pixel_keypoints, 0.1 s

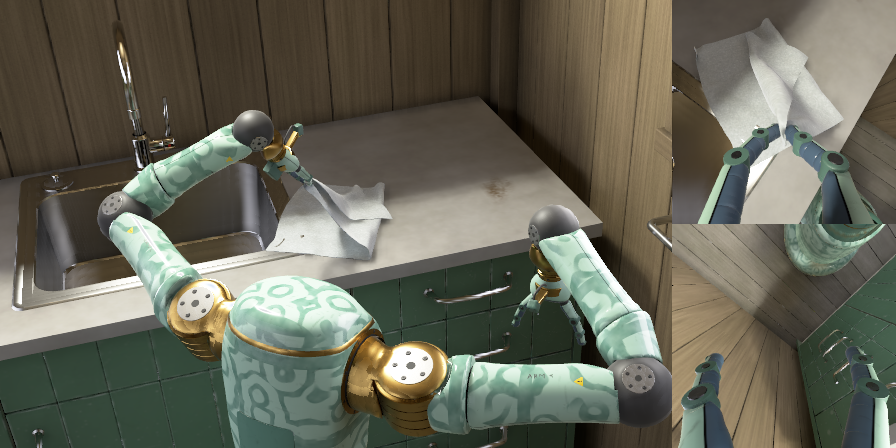R 308 154 1376, 7 85 52, -86 -21 47, 83, tips 0 -50 96, 0 49 97. L -54 -76 1670, 47 43 77, 72 32 -61, 0, tips 0 5 98, 0 -6 99. Camera 1856, -7 -85 -52

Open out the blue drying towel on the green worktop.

R713554500744671500676643500 L424398507463450507455445507t500483491i500524486
